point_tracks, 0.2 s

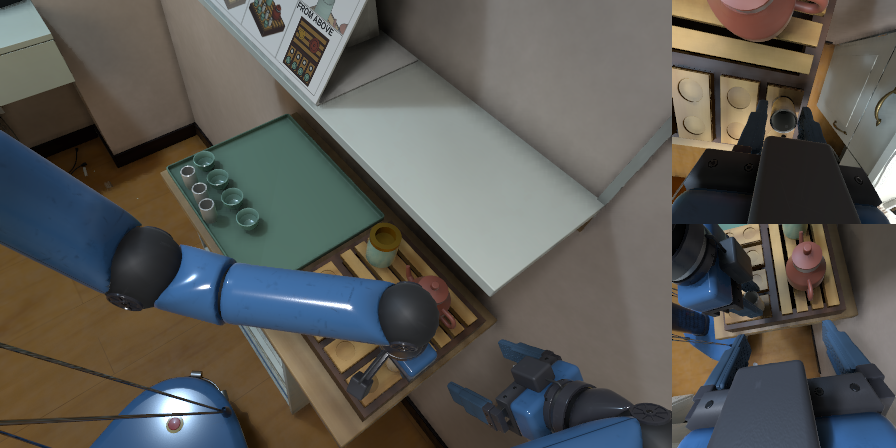R 209 208 615, -42 -1 91, 81 -47 36, 94. L 100 213 702, 8 48 88, 59 68 -43, 41. Base. Camera 778, 5 -56 -83
0: (558.6, 404.0, 0.506)
1: (454.9, 395.2, 0.594)
2: (510.2, 347.6, 0.636)
10: (400.9, 336.7, 0.597)
11: (409.7, 370.8, 0.689)
12: (385.1, 340.0, 0.715)
base: (0.000, 0.000, 0.000)

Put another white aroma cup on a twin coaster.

0: (558.5, 404.0, 0.506)
1: (454.8, 395.2, 0.594)
2: (510.2, 347.6, 0.636)
10: (401.8, 335.6, 0.591)
11: (410.6, 370.1, 0.683)
12: (385.6, 339.1, 0.709)
base: (0.000, 0.000, 0.001)
